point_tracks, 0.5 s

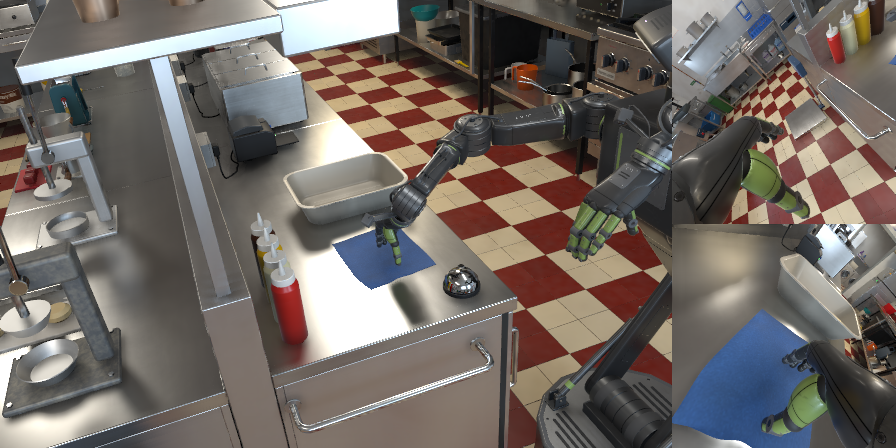R 138 70 1583, 12 84 53, -38 -46 81, 84, tips 15 -3 124, 21 96 127, 4 97 125, -13 97 122, -28 98 106. L 450 24 1022, 12 85 52, 94 -26 20, 96, tips 15 12 123, 21 -106 124, 4 -106 125, -13 -107 122, -28 -104 102. Camera 1836, -12 -85 -52
0: (384.8, 210.6, 1.519)
1: (397.3, 259.9, 1.540)
2: (379.4, 240.2, 1.625)
3: (0.015, -0.003, 0.124)
4: (0.021, 0.096, 0.127)
5: (0.004, 0.097, 0.125)
6: (-0.013, 0.097, 0.122)
7: (-0.028, 0.098, 0.106)
10: (610.4, 173.9, 0.959)
11: (631.3, 228.0, 1.034)
12: (572.5, 246.5, 1.010)
13: (0.015, 0.012, 0.123)
14: (0.021, -0.106, 0.124)
15: (0.004, -0.106, 0.125)
16: (-0.013, -0.107, 0.122)
17: (-0.028, -0.104, 0.102)

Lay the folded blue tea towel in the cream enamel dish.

0: (385.6, 219.0, 1.532)
1: (398.0, 267.8, 1.554)
2: (380.1, 247.8, 1.638)
3: (0.015, -0.004, 0.124)
4: (0.021, 0.101, 0.125)
6: (-0.013, 0.098, 0.122)
10: (610.4, 173.8, 0.959)
11: (631.4, 228.1, 1.034)
12: (572.6, 246.5, 1.010)
